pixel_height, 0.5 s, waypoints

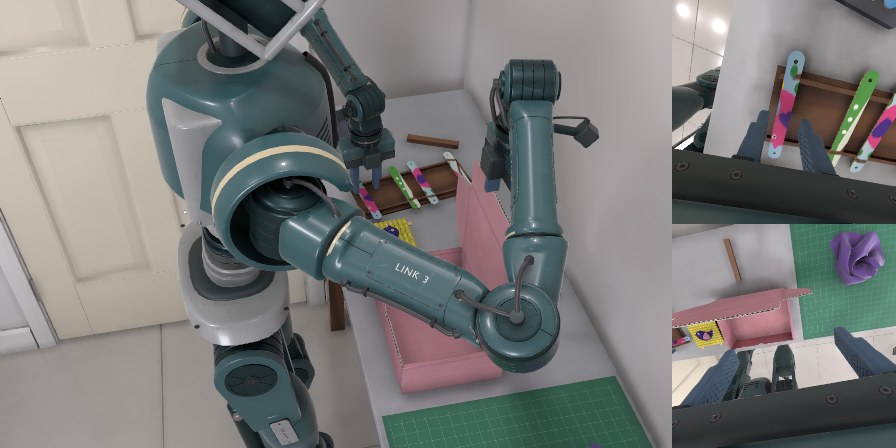R 217 754 801, 0 100 0, 23 0 -97, 110. L 28 1092 1251, 0 100 0, 94 0 33, 34. Base. Camera 1141, -2 69 72, 100 3 0

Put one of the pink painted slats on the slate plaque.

R508210386 L365193023499498499500 B500500500
